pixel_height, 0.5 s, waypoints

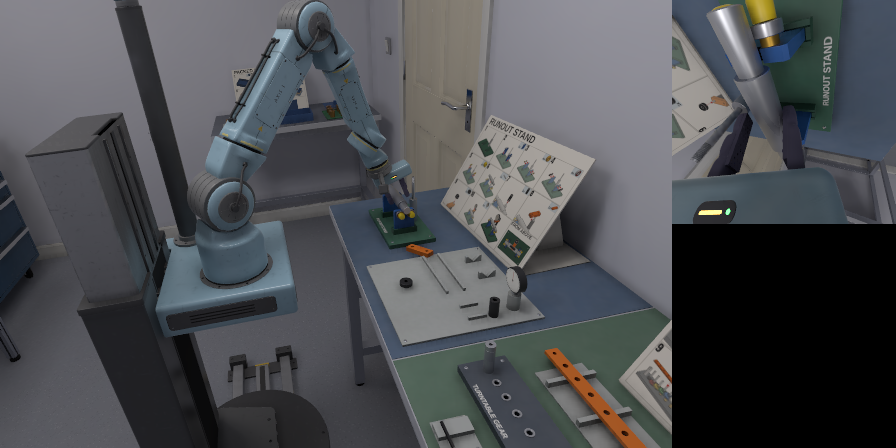R 115 525 1130, 33 94 7, -93 34 -17, 37. Base. Camera 611, -4 46 89, 100 8 0

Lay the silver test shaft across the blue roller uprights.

R390198087500500500495 B500500500
